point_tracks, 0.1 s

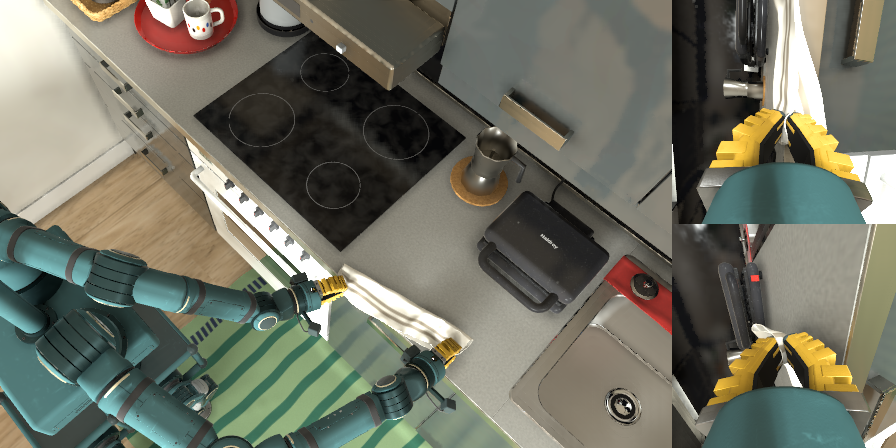R 252 278 1309, 71 -35 61, -22 71 67, 1. L 9 148 1402, 90 -24 37, -21 50 84, 0. Camera 2226, 3 -45 -89
0: (415.0, 377.0, 1.236)
1: (451.1, 346.6, 1.302)
2: (447.8, 352.0, 1.316)
10: (292.1, 300.3, 1.358)
11: (338.1, 287.3, 1.410)
12: (339.9, 283.8, 1.394)

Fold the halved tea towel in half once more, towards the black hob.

0: (415.1, 377.1, 1.236)
1: (451.3, 346.4, 1.301)
2: (447.7, 352.2, 1.317)
10: (292.1, 300.3, 1.358)
11: (338.2, 287.3, 1.411)
12: (340.0, 283.8, 1.394)
